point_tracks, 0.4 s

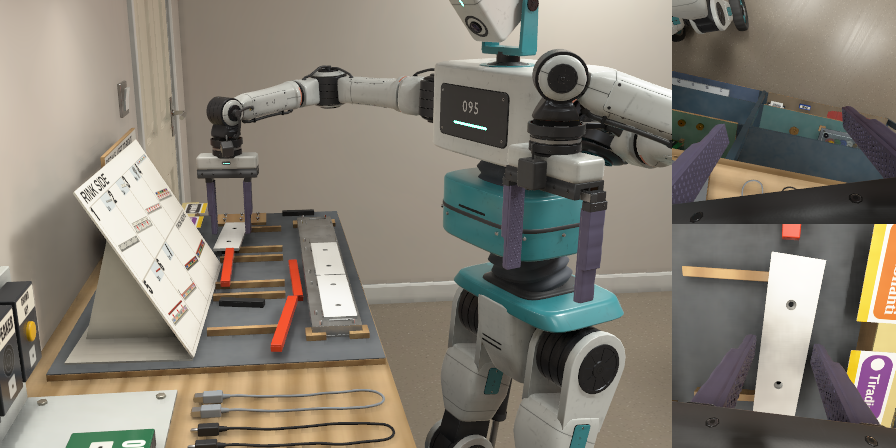R -233 8 1703, 2 96 28, -100 2 0, 62. L 276 67 1006, 1 96 28, 44 25 -86, 128. Base. Camera 531, -1 -96 -28
0: (227.6, 174.1, 1.669)
1: (249.1, 226.4, 1.703)
2: (212.1, 227.0, 1.703)
10: (551.0, 185.1, 0.972)
11: (585.5, 292.2, 0.942)
12: (508.8, 257.7, 1.070)
base: (0.000, 0.000, 0.000)

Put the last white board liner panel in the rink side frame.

0: (227.9, 178.1, 1.672)
1: (249.3, 230.3, 1.706)
2: (212.4, 230.8, 1.706)
10: (550.9, 185.1, 0.972)
11: (585.5, 292.2, 0.942)
12: (508.8, 257.7, 1.070)
